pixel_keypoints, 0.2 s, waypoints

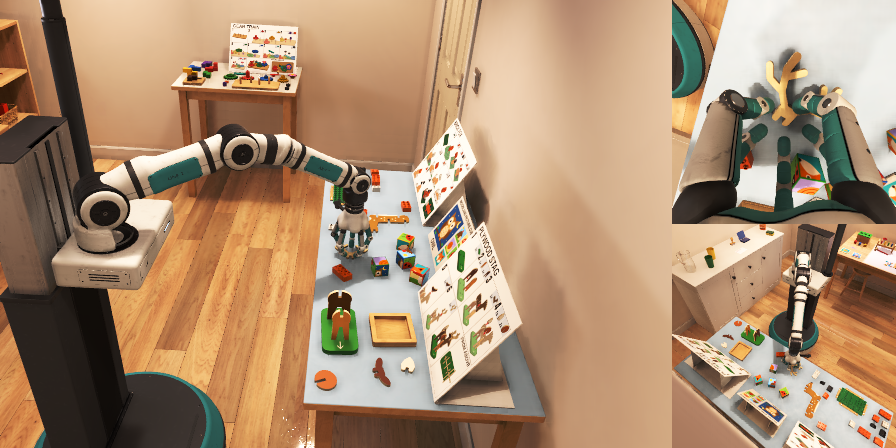R 49 82 1816, -5 85 52, 92 25 -31, 47, tips 0 -32 147, 29 -10 146, 19 27 147, -18 24 146, -29 -9 146. Base. Camera 1048, 5 -85 -52

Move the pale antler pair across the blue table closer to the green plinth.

R516494503502536504524545502t500500500i500500500m500500500r500500500l500500500 B500500500
